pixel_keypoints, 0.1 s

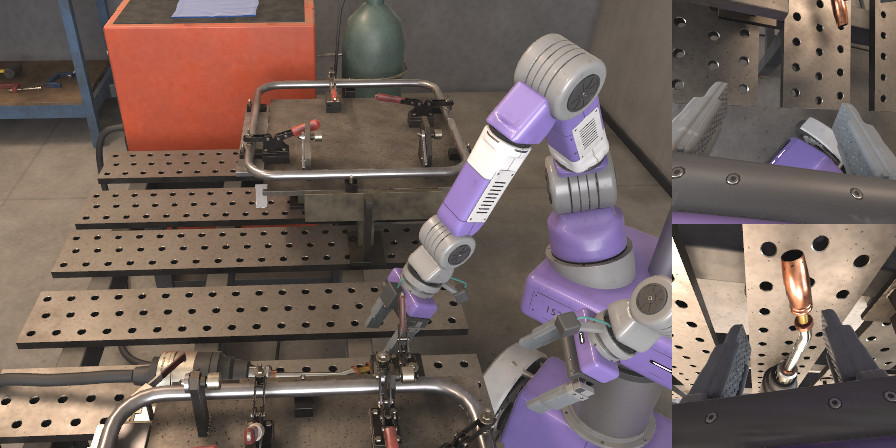R 82 200 1135, -43 78 46, 34 61 -72, 64. L 298 223 960, -57 51 64, 9 -74 67, 94. Camera 916, 0 -82 -58

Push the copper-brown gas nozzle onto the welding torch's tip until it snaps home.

R551586502508624512526694490 L729654552666671534678744560
